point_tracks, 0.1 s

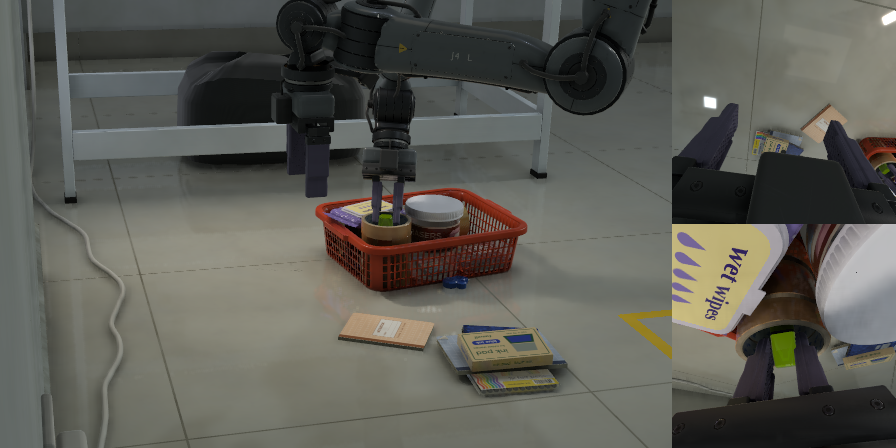R 89 -11 1994, -7 98 -19, 99 6 -10, 25. L -40 -64 1516, -2 94 33, -27 -33 91, 94. Base. Camera 783, 2 -94 -34
0: (389.5, 151.6, 2.017)
1: (372.5, 216.1, 1.996)
2: (397.8, 217.5, 1.992)
10: (306.9, 88.4, 1.476)
11: (295.9, 163.7, 1.568)
12: (316.3, 188.1, 1.465)
base: (0.000, 0.000, 0.000)

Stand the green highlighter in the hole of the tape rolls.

0: (388.5, 160.6, 2.020)
1: (373.9, 225.3, 2.000)
2: (394.4, 226.5, 1.996)
10: (306.7, 88.3, 1.477)
11: (295.7, 163.5, 1.568)
12: (316.1, 188.0, 1.465)
